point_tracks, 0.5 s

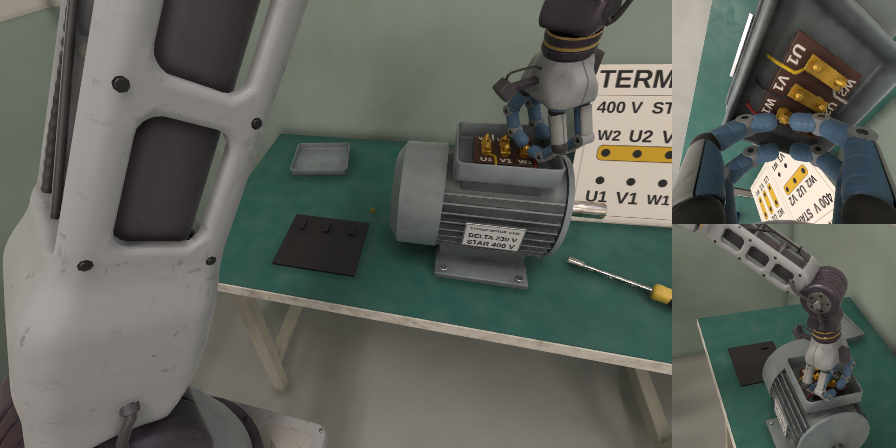R 313 -119 547, 18 63 75, -28 -70 66, 11, tips 19 -14 131, 18 13 131, -18 14 131, -18 -14 131. Base. Camera 535, -7 -73 -68
0: (559.3, 72.4, 0.457)
1: (543.3, 151.9, 0.537)
2: (530.1, 140.6, 0.557)
3: (0.019, -0.014, 0.131)
4: (0.018, 0.013, 0.131)
5: (-0.018, 0.014, 0.131)
6: (-0.018, -0.014, 0.131)
base: (0.000, 0.000, 0.000)

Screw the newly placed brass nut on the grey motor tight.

0: (558.1, 72.3, 0.457)
1: (539.9, 149.8, 0.541)
2: (531.4, 142.4, 0.554)
3: (0.018, -0.010, 0.130)
4: (0.018, 0.008, 0.131)
5: (-0.018, 0.006, 0.131)
6: (-0.018, -0.006, 0.131)
